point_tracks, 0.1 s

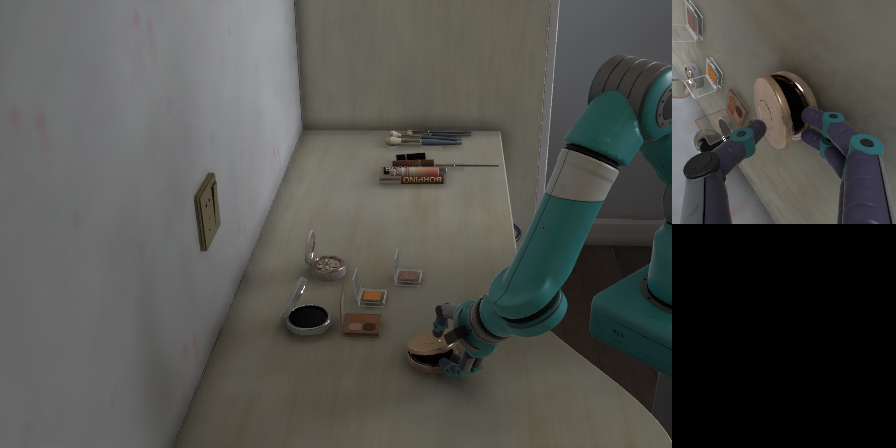R 152 169 1192, -30 37 88, 37 90 -24, 27, tips 0 -21 122, 10 20 123, -10 20 123. Camera 750, -4 -89 -46
0: (484.4, 321.9, 1.087)
1: (438.0, 329.1, 1.198)
2: (451.7, 360.8, 1.186)
3: (0.000, -0.021, 0.122)
4: (0.010, 0.020, 0.123)
5: (-0.010, 0.020, 0.123)

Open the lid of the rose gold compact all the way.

0: (479.3, 313.9, 1.094)
1: (432.4, 322.1, 1.204)
2: (446.5, 353.7, 1.193)
3: (0.000, -0.022, 0.123)
4: (0.010, 0.021, 0.123)
